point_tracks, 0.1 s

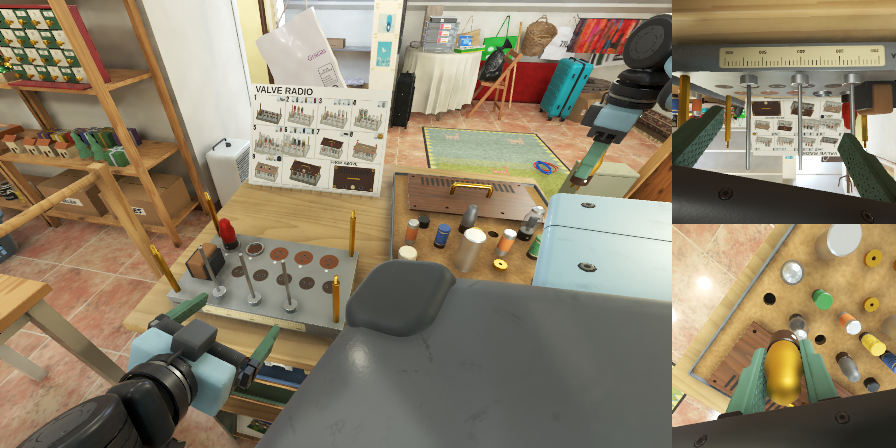R 489 -109 547, 0 76 65, -74 44 -51, 30. L -147 138 409, 21 -21 96, -92 -37 12, 110. Base. Head -55 40. Camera 1323, 0 -77 -64
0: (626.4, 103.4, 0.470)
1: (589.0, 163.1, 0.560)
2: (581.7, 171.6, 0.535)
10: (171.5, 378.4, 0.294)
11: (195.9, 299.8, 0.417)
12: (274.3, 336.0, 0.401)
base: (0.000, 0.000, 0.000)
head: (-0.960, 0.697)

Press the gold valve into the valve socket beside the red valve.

0: (600.9, 95.6, 0.461)
1: (566.6, 158.2, 0.550)
2: (559.2, 165.5, 0.527)
10: (171.2, 378.4, 0.295)
11: (195.7, 299.9, 0.417)
12: (274.0, 336.1, 0.401)
head: (-0.958, 0.697)
